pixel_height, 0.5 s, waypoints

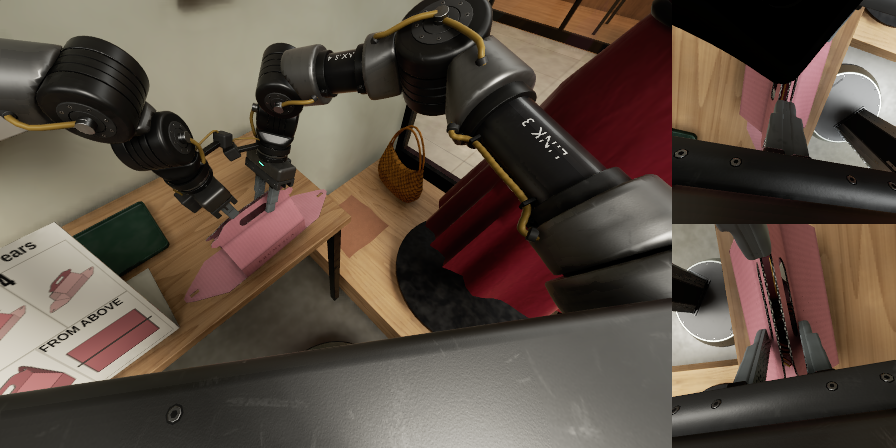R -170 475 367, -29 90 -31, -73 0 69, 33. L -222 434 309, 12 98 13, 73 0 -69, 0. Base. Camera 600, 0 84 54, 100 0 0

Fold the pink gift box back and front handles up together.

R264201124500500500476 L233216147500500500500 B500500500
